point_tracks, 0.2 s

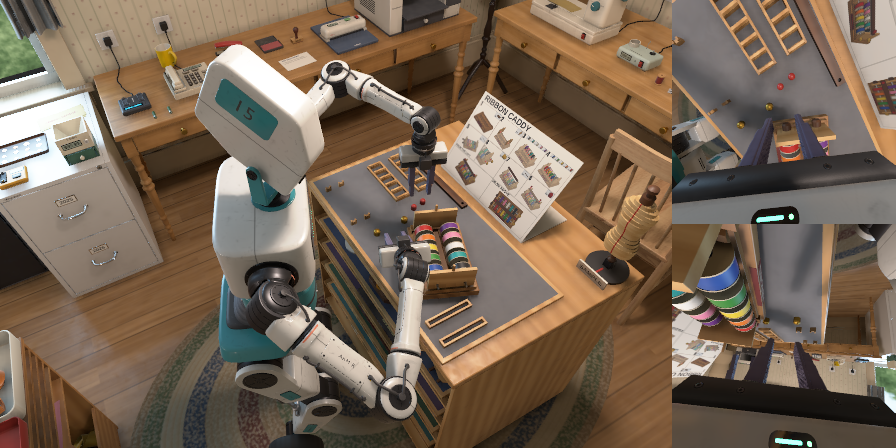R 170 38 1402, -5 -28 96, -99 12 -2, 37. L 256 -102 1484, 7 66 75, 99 -10 0, 40. Base. Camera 1212, -6 -66 -75
0: (401.8, 250.3, 1.287)
1: (404.0, 235.0, 1.402)
2: (384.5, 237.5, 1.401)
10: (421.4, 159.5, 1.395)
11: (428.8, 188.3, 1.484)
12: (409.1, 190.4, 1.484)
base: (0.000, 0.000, 0.000)

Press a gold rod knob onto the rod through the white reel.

0: (390.0, 243.0, 1.341)
1: (395.5, 228.5, 1.455)
2: (376.5, 229.8, 1.457)
10: (409.3, 149.4, 1.384)
11: (417.0, 179.2, 1.474)
12: (397.1, 181.1, 1.474)
